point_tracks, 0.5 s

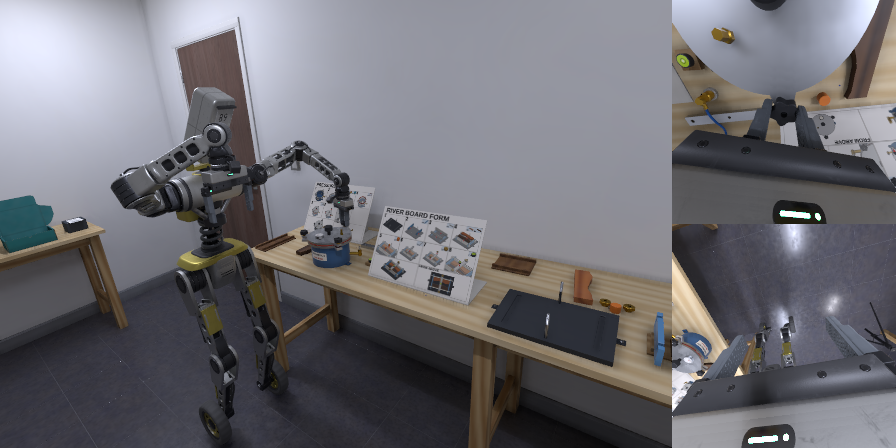R -286 -33 967, 8 94 33, -64 30 -71, 110. L 42 -8 1687, 8 94 33, -51 -25 82, 33. Base. Camera 699, -9 -94 -33
0: (223.0, 168.0, 0.928)
1: (250.3, 204.8, 1.013)
2: (210.3, 218.0, 0.921)
10: (341.9, 197.3, 1.647)
11: (340.9, 220.0, 1.709)
12: (346.7, 222.7, 1.666)
base: (0.000, 0.000, 0.000)

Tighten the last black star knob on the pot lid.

0: (222.9, 168.0, 0.928)
1: (250.2, 204.8, 1.013)
2: (210.2, 218.0, 0.921)
10: (341.7, 197.3, 1.648)
11: (344.5, 220.6, 1.696)
12: (343.0, 222.0, 1.679)
